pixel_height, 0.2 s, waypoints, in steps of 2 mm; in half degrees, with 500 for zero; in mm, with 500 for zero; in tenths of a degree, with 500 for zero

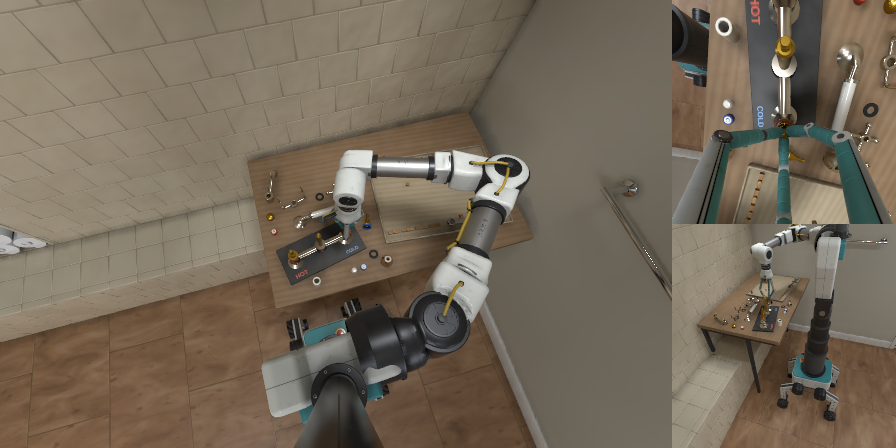R 31 989 365, 0 100 0, 6 0 100, 3, tips 0 -8 198, 8 5 199, -6 3 199. Base. Camera 1865, 0 93 36, 100 0 0

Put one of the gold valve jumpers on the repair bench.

R343222445500515500497t500507497i490495496m511494495 B500500500
